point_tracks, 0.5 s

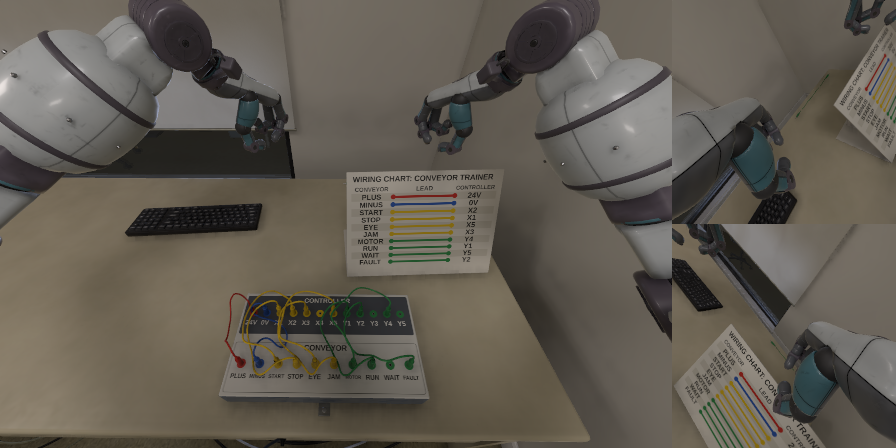R 228 -177 568, 0 70 71, -45 -63 63, 12, tips 24 35 134, 26 82 136, 9 54 93. L -157 -182 570, 1 71 70, -47 62 -62, 13, tips 24 -35 133, 26 -81 135, 9 -54 93. Base. Head 0 45. Camera 628, 0 -70 -71
0: (451.2, 89.3, 0.483)
1: (439.0, 149.2, 0.558)
2: (429.1, 143.0, 0.578)
3: (0.024, 0.035, 0.134)
4: (0.026, 0.082, 0.136)
5: (0.009, 0.054, 0.093)
10: (254.9, 87.1, 0.486)
11: (262.5, 147.2, 0.560)
12: (271.6, 141.2, 0.581)
13: (0.024, -0.035, 0.133)
14: (0.026, -0.081, 0.135)
15: (0.009, -0.054, 0.093)
base: (0.000, 0.000, 0.000)
head: (-0.001, 0.787)

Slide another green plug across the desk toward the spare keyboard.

0: (451.3, 88.7, 0.479)
1: (439.0, 149.0, 0.555)
2: (428.9, 142.7, 0.575)
3: (0.024, 0.035, 0.133)
5: (0.009, 0.054, 0.092)
10: (253.6, 86.9, 0.483)
11: (261.5, 147.1, 0.558)
12: (270.8, 141.1, 0.578)
14: (0.025, -0.082, 0.135)
base: (0.049, -0.012, 0.000)
